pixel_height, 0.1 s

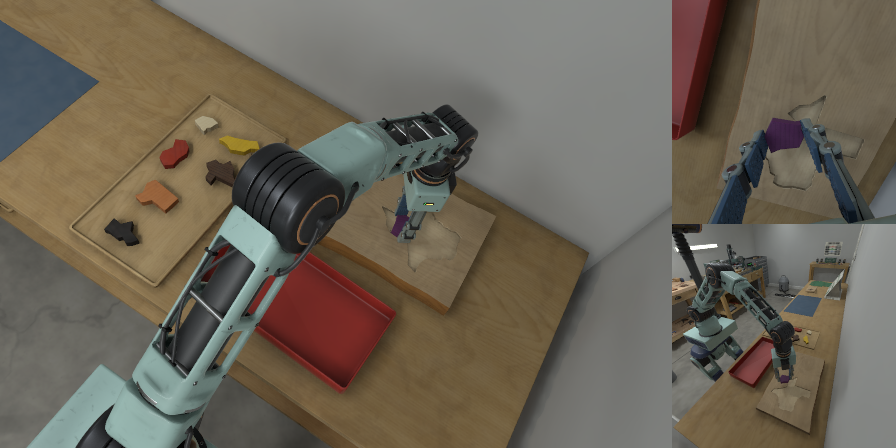R 250 918 516, 0 100 0, -4 0 100, 47. Base. Camera 1015, 11 87 48, 99 -12 0

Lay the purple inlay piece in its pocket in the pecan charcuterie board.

R427224091501517499491 B500500500
